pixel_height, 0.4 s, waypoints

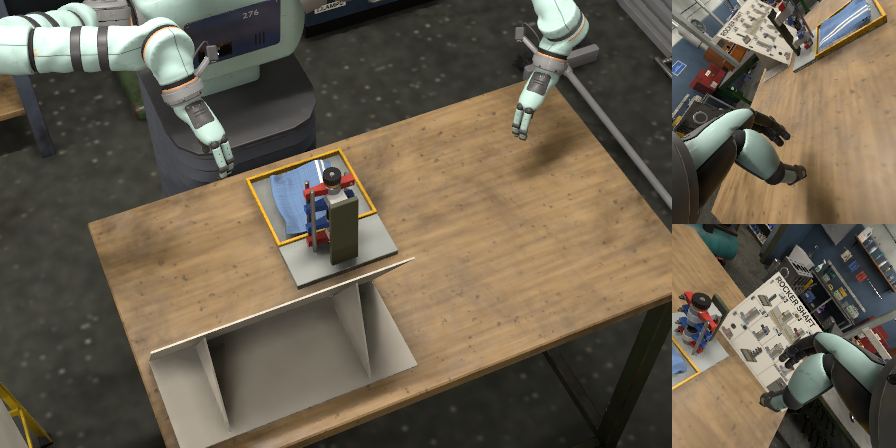R -211 1259 1102, 0 100 0, 55 0 -83, 48, tips 12 9 105, 18 70 105, 4 69 106. L 342 1446 1349, 0 100 0, 45 0 89, 40, tips 13 -13 104, 18 -65 105, 3 -66 105. Base. Camera 1549, -1 79 61, 100 1 0

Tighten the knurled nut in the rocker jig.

done
